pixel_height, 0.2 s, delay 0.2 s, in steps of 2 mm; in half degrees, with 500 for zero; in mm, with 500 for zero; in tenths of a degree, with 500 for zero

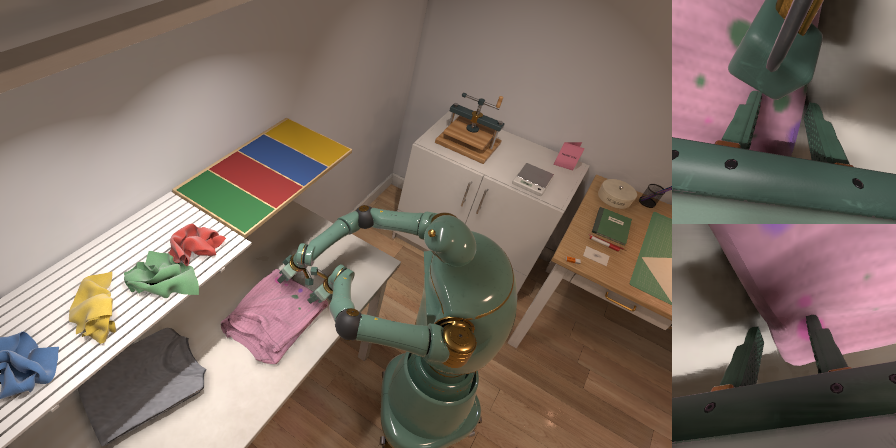R -89 1501 1199, -40 89 20, -58 -7 -81, 44. L 35 1501 1109, -43 87 23, 57 7 82, 44. Base. Camera 2302, 5 70 71, 100 -8 0

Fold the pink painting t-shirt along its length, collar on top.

R282277399500500499482 L312297399500500499481 B500500500
